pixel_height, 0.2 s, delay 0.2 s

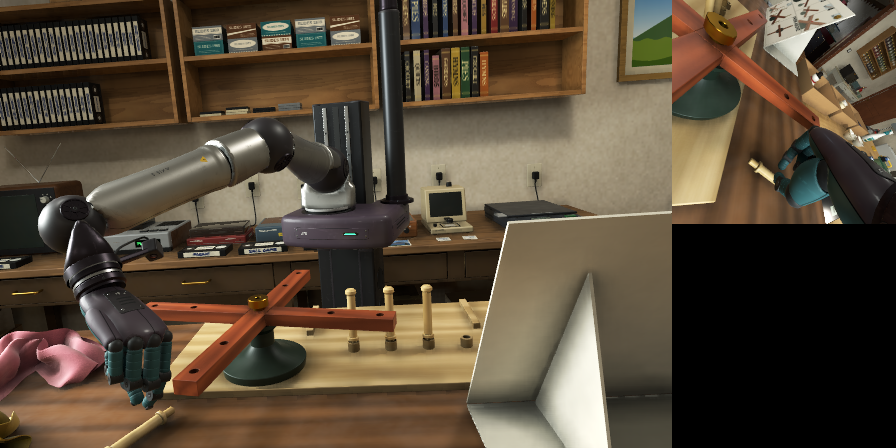R -257 299 515, -8 98 -15, 87 0 -49, 0, tips 16 37 122, 16 57 123, 6 44 72, -10 40 64, -21 39 58. Base. Camera 348, -1 19 98, 100 7 0

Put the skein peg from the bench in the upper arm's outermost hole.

R142401043500500500514t500489503i499510503m500500502r500500502l501500501 B500500500
